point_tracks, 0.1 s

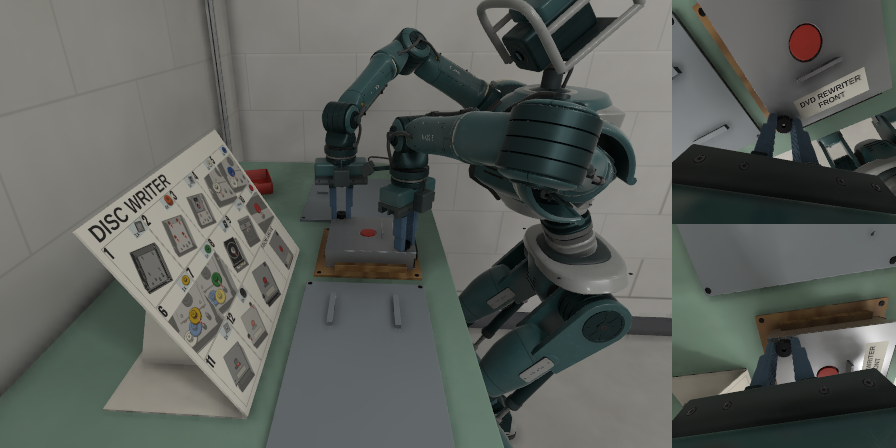R 12 -26 928, 1 90 44, 100 -1 0, 20. L 133 33 804, 1 90 44, 72 -32 62, 20. Base. Camera 448, -1 -89 -45
0: (340.0, 159.4, 0.875)
1: (331.2, 211.3, 0.928)
2: (349.3, 211.1, 0.928)
10: (407.4, 181.8, 0.751)
11: (409.8, 236.6, 0.816)
12: (397.0, 243.8, 0.791)
base: (0.000, 0.000, 0.000)

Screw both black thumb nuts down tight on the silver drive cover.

0: (339.8, 159.6, 0.876)
1: (333.3, 211.1, 0.931)
2: (346.9, 211.5, 0.928)
10: (407.6, 182.5, 0.750)
11: (409.6, 238.2, 0.812)
12: (398.5, 243.2, 0.796)
